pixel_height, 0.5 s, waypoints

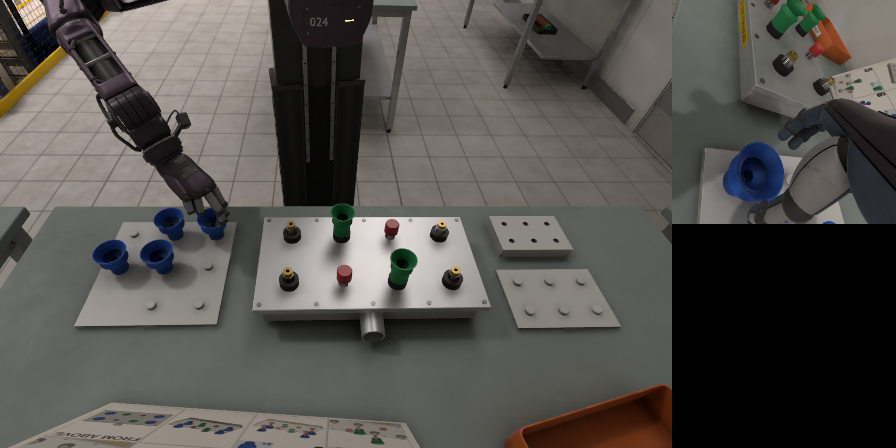R -225 506 483, 1 100 -8, 84 -5 -55, 63, tips 13 2 105, 20 77 105, 5 77 106, -8 34 55, -18 33 50. Base. Camera 583, 2 74 67, 100 -3 0

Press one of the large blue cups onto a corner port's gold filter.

R211219050500500500501t500500500i500500500m500500500r500500500l500500500 B500500500
